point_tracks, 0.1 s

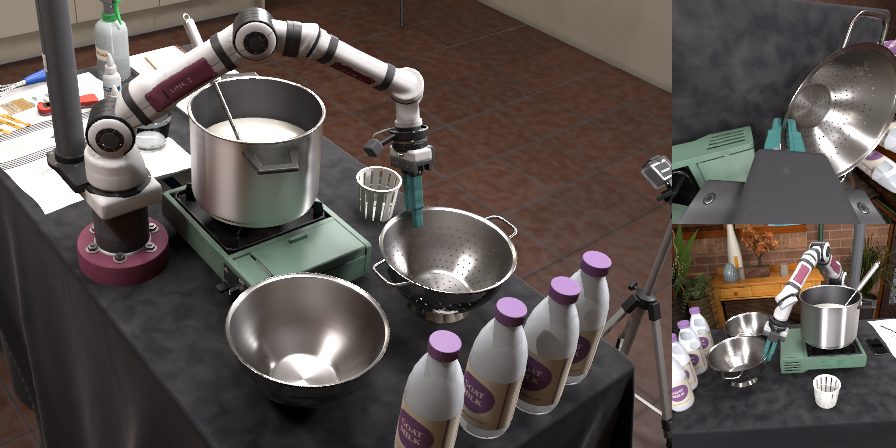R 145 -8 1550, 9 95 31, 46 23 -85, 8. Camera 1044, 7 -80 -59
0: (409.7, 155.3, 1.513)
1: (409.7, 216.9, 1.562)
2: (418.0, 220.4, 1.538)

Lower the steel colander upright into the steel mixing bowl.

0: (408.5, 140.4, 1.492)
1: (410.6, 204.0, 1.536)
2: (416.6, 206.2, 1.519)
